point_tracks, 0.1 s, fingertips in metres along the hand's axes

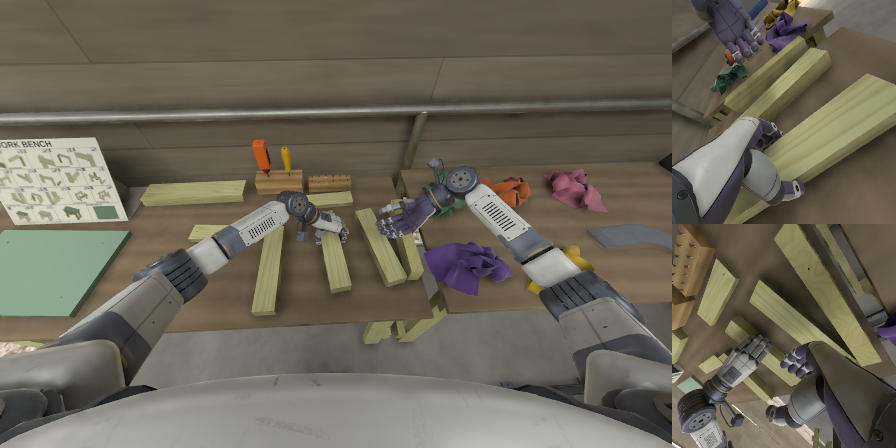R 134 -17 651, -97 23 -6, 7 50 86, 60, tips 15 9 124, 21 84 126, 4 84 125, -13 85 122, -28 87 109. L -17 61 785, 0 62 79, -99 12 -10, 57, tips 18 -8 125, 21 -80 125, 4 -80 125, -12 -79 122, -28 -79 109. Base. Head 0 52. Camera 683, 0 -62 -79
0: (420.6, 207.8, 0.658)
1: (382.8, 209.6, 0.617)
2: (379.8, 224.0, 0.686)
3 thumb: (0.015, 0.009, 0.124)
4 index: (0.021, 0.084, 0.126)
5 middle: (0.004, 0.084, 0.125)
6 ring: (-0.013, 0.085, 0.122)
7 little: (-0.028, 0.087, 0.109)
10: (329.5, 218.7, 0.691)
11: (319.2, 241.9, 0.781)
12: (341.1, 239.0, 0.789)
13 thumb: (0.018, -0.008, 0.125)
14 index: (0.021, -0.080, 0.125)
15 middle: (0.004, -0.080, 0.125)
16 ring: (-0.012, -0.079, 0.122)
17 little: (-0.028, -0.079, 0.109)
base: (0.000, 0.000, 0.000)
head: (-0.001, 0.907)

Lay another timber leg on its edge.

0: (419.9, 207.9, 0.657)
1: (382.0, 209.7, 0.616)
2: (379.0, 224.2, 0.685)
4 index: (0.021, 0.085, 0.126)
5 middle: (0.004, 0.085, 0.125)
10: (328.7, 211.8, 0.663)
11: (320.4, 236.4, 0.755)
12: (338.7, 233.9, 0.761)
13 thumb: (0.019, -0.062, 0.107)
14 index: (0.021, -0.050, 0.117)
15 middle: (0.005, -0.063, 0.121)
16 ring: (-0.012, -0.071, 0.121)
17 little: (-0.027, -0.075, 0.109)
head: (-0.003, 0.907)
